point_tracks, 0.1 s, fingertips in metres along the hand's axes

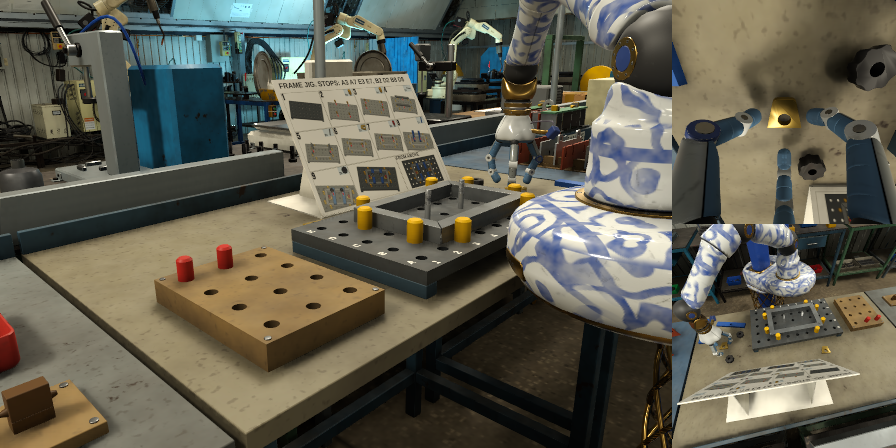R 412 -106 1241, 2 96 29, -98 8 -19, 59, tips 0 -38 147, 33 19 147, -32 19 146. Base. Camera 298, -2 -96 -29
0: (514.8, 126.3, 1.206)
1: (526.2, 176.9, 1.248)
2: (495.3, 179.0, 1.233)
3 thumb: (0.000, -0.038, 0.147)
4 index: (0.033, 0.019, 0.147)
5 middle: (-0.032, 0.019, 0.146)
base: (0.000, 0.000, 0.000)

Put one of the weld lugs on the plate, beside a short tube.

0: (514.6, 128.6, 1.208)
1: (526.0, 179.1, 1.250)
2: (495.2, 181.2, 1.235)
4 index: (0.032, 0.018, 0.147)
5 middle: (-0.032, 0.019, 0.147)
